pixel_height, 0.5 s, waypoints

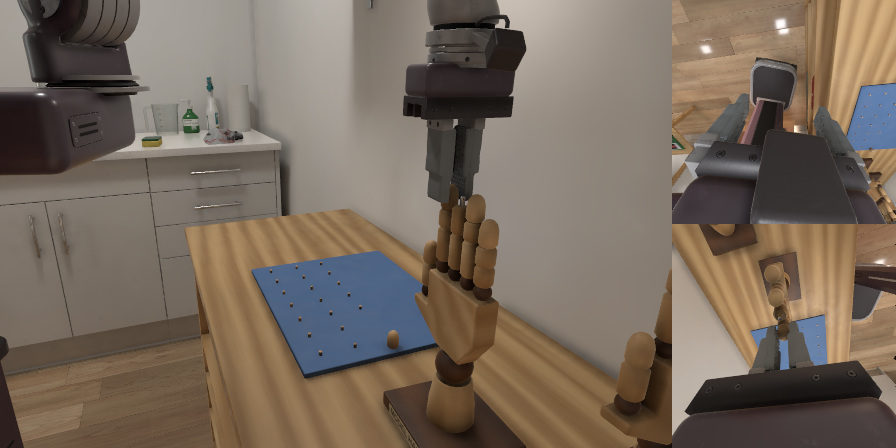R 120 111 460, 0 100 1, -95 0 -31, 16. L -470 118 868, 0 100 0, 100 0 8, 94. Base. Camera 394, 0 31 95, 100 0 0

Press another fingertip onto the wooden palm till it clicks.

R450180292500500501515 L091142276500500500500 B500500500
